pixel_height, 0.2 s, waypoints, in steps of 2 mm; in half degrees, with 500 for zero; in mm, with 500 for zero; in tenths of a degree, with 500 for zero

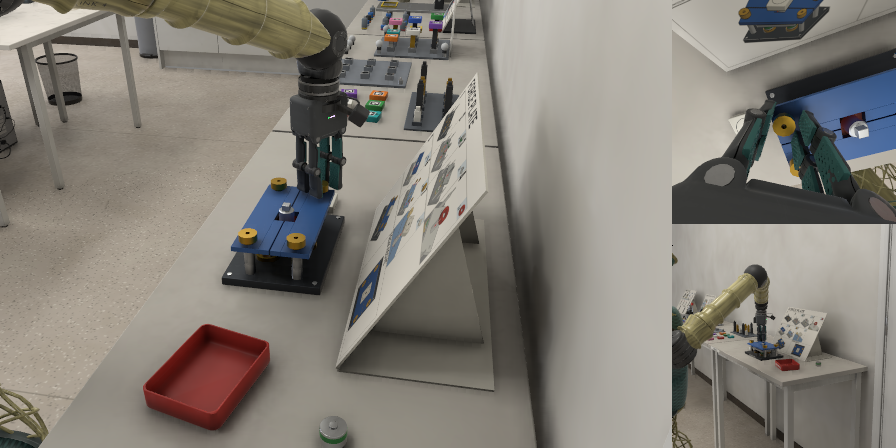R -25 448 927, 0 100 0, -70 0 -71, 33. Base. Camera 1358, 0 50 87, 100 -1 0

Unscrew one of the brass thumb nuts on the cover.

R319179455500552500500 B500500500
